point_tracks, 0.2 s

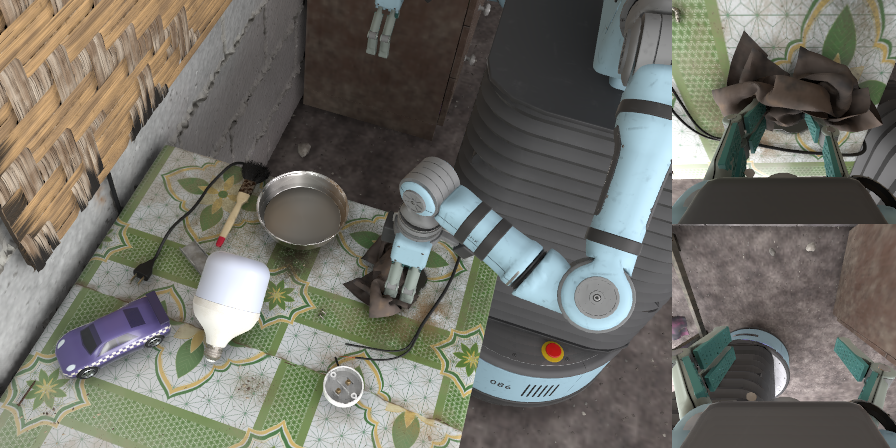R 105 -398 1464, -7 57 82, 32 -76 56, 120. L 108 82 1091, -6 56 82, 32 -77 55, 55. Camera 949, 7 -57 -82
0: (392.6, -14.4, 1.366)
1: (375.5, 55.0, 1.425)
2: (393.8, 14.4, 1.504)
10: (415.4, 232.8, 0.992)
11: (409.8, 256.0, 1.111)
12: (397.2, 294.8, 1.070)

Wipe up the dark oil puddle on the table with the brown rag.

0: (392.2, -14.3, 1.367)
1: (375.2, 55.1, 1.425)
2: (393.6, 14.5, 1.504)
10: (408.7, 224.8, 1.003)
11: (403.3, 248.8, 1.122)
12: (390.7, 286.6, 1.081)
